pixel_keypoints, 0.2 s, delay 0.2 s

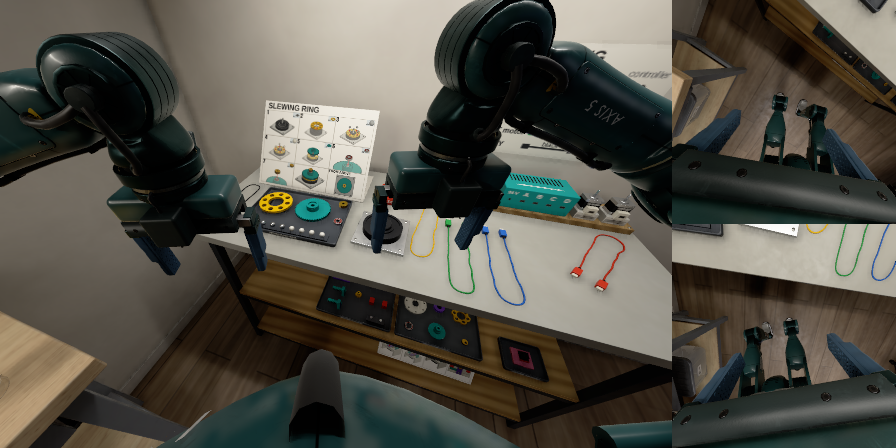R 116 23 314, 0 75 66, 100 -4 4, 110. L -163 52 311, 0 75 66, 100 -4 4, 110. Base. Camera 480, 0 -75 -66

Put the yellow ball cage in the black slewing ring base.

B509500489
